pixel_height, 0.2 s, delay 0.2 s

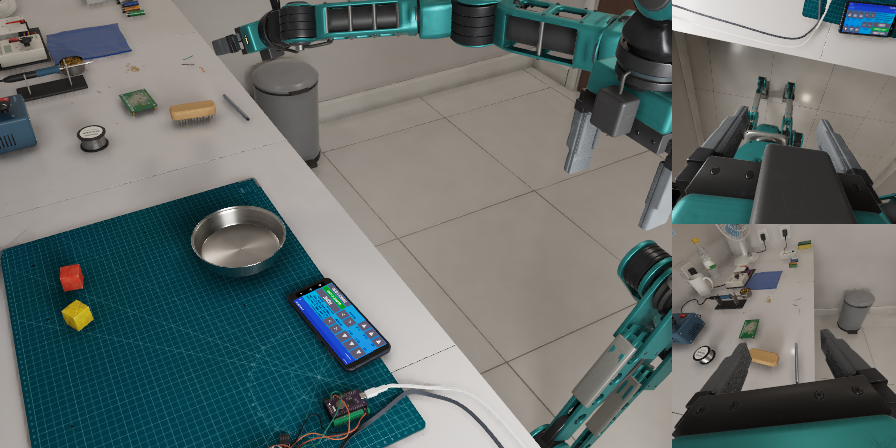R -186 544 1207, -58 44 69, 77 0 64, 94. L 280 401 536, 0 100 0, -45 0 89, 94. Camera 726, 0 64 77, 100 1 0

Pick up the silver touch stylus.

R242051156 L608204301
